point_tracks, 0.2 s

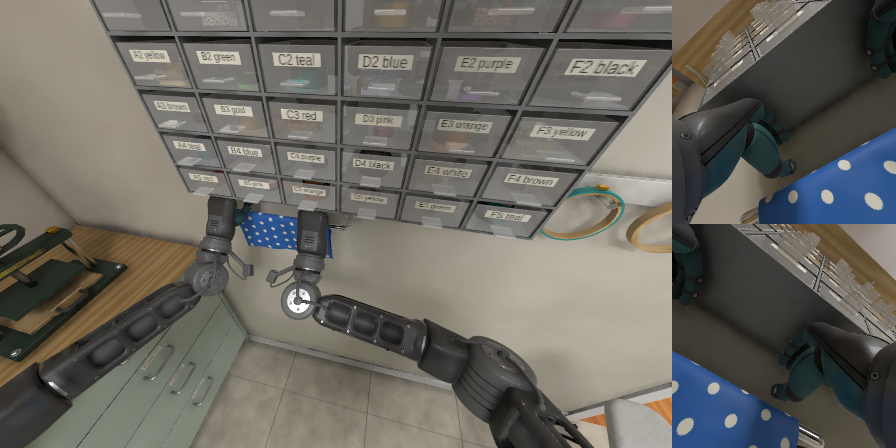R -41 -52 536, 21 -61 76, 1 -78 -63, 32, tips 15 22 125, 21 69 125, 4 70 125, -13 70 121. L -224 -81 569, 22 -61 76, 0 78 63, 31, tips 15 -23 124, 21 -70 125, 4 -69 125, -13 -70 122. Base. Head -6 41. Camera 1504, 0 -75 -66
0: (301.8, 233.8, 0.444)
1: (318.2, 210.2, 0.552)
2: (317.4, 191.8, 0.520)
3: (0.015, 0.022, 0.125)
4: (0.021, 0.069, 0.125)
5: (0.004, 0.070, 0.125)
6: (-0.013, 0.070, 0.121)
10: (217.4, 219.2, 0.478)
11: (249.2, 199.5, 0.585)
12: (244.3, 181.9, 0.553)
13: (0.015, -0.023, 0.124)
14: (0.021, -0.070, 0.125)
15: (0.004, -0.069, 0.125)
16: (-0.013, -0.070, 0.122)
base: (0.000, 0.000, 0.000)
head: (-0.100, 0.721)

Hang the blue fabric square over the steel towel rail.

0: (296.7, 244.0, 0.424)
1: (314.8, 214.8, 0.529)
2: (313.4, 197.1, 0.495)
3: (0.015, 0.024, 0.125)
6: (-0.013, 0.070, 0.122)
10: (208.7, 227.6, 0.457)
11: (243.0, 203.3, 0.561)
12: (237.0, 186.0, 0.528)
13: (0.015, -0.024, 0.124)
15: (0.004, -0.070, 0.125)
16: (-0.012, -0.069, 0.122)
head: (-0.102, 0.721)
